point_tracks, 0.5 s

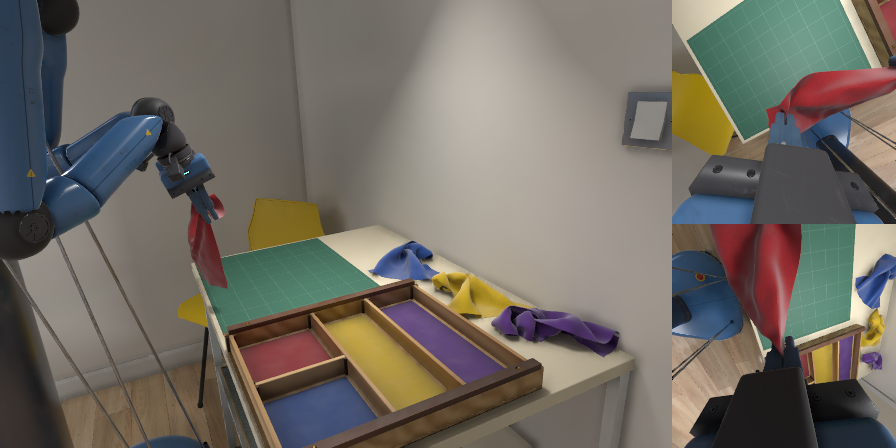R -268 -19 964, 35 82 45, 84 -49 24, 6. L -332 -61 1109, 43 85 30, -24 43 -87, 2. Base. Camera 1286, -7 -95 -31
0: (180.1, 164.4, 0.910)
1: (203.1, 217.0, 0.961)
2: (214.2, 211.1, 0.967)
10: (172.3, 153.7, 1.073)
11: (196.4, 199.5, 1.100)
12: (201.0, 196.1, 1.119)
base: (0.000, 0.000, 0.000)

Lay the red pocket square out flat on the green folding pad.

0: (183.4, 184.0, 0.922)
1: (207.2, 234.3, 0.974)
2: (215.7, 229.7, 0.979)
10: (175.0, 170.2, 1.085)
11: (198.7, 215.3, 1.111)
12: (203.5, 211.4, 1.132)
